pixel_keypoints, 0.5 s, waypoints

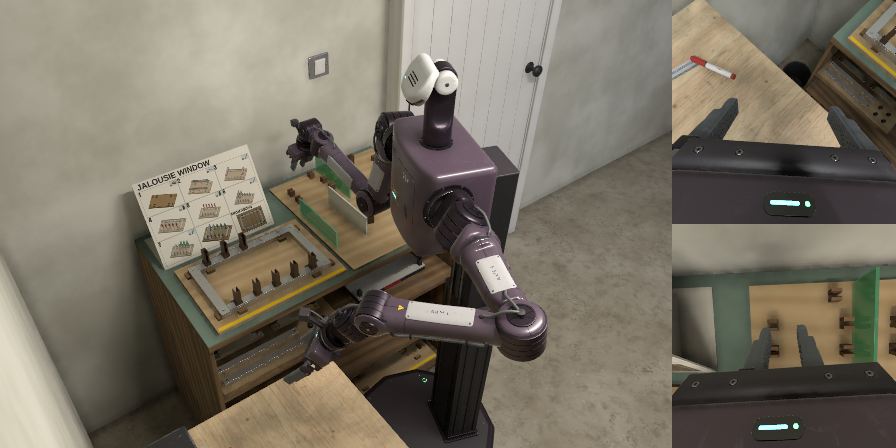R -140 -217 2307, -25 51 82, 79 -38 48, 30. L -88 313 1458, -60 49 62, 27 -61 74, 110. Base. Camera 1425, -2 -78 -63

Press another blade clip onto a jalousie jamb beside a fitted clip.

R503355551493390548503383547 L492670500 B500500500
